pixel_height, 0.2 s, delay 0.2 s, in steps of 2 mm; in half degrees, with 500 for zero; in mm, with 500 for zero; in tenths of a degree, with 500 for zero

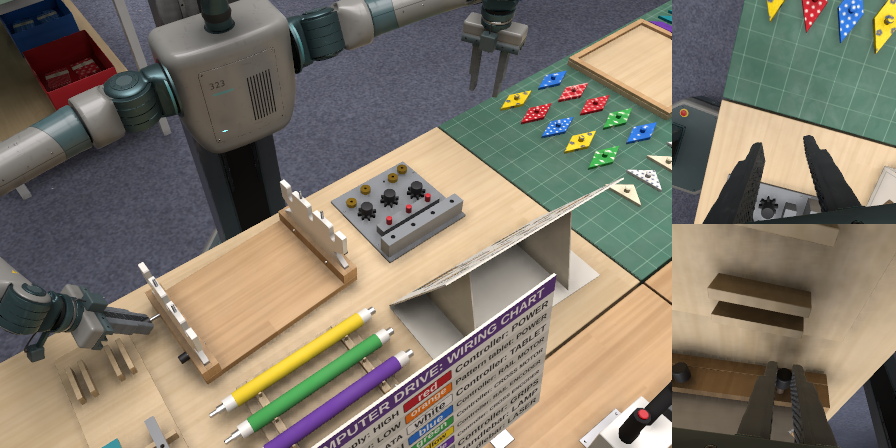R -455 1011 610, 45 82 35, -62 0 78, 16. L 302 842 1121, 0 100 0, 86 0 -51, 45. Base. Camera 1902, -4 76 65, 100 6 0

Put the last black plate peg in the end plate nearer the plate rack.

R146320446501500499484 L484086530 B500500500
